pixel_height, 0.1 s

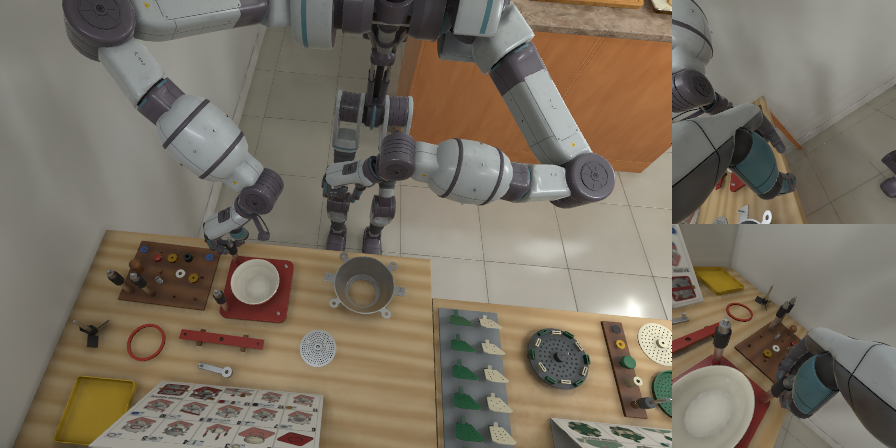R -257 982 490, 1 100 1, -100 1 -9, 13, tips 12 42 151, 34 74 153, 9 75 154. L 44 916 616, -3 100 1, 99 3 -13, 23, tips 21 -28 153, 22 -88 154, 9 -54 93. Base. Camera 1113, 3 87 50, 100 -3 0

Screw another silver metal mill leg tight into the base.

R230245131499485500487t518525491i498488496m499487494 L340195197500500500501t500500500i500500500m500500500 B500500500
